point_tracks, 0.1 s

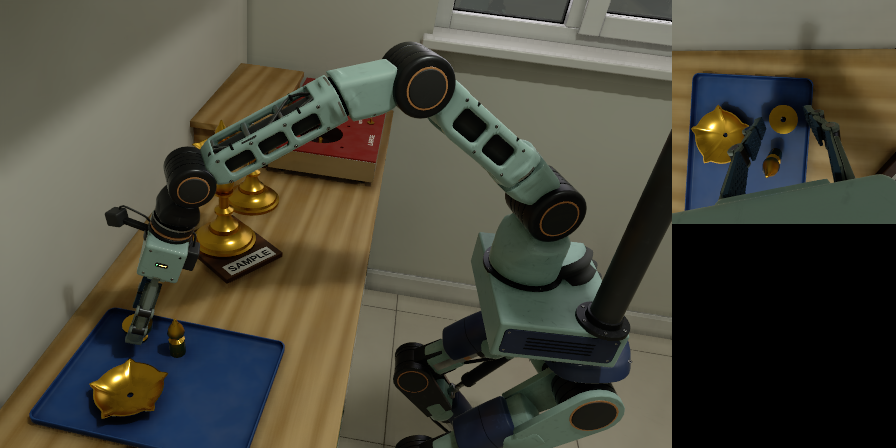R -322 151 944, -41 77 48, -14 -57 81, 69. Base. Camera 739, 9 -82 -57
0: (158.3, 260.5, 0.887)
1: (134.8, 334.4, 0.908)
2: (142.4, 296.6, 0.980)
base: (0.000, 0.000, 0.000)

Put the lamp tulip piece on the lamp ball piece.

0: (157.3, 264.8, 0.891)
1: (133.7, 338.2, 0.913)
2: (140.9, 300.2, 0.984)
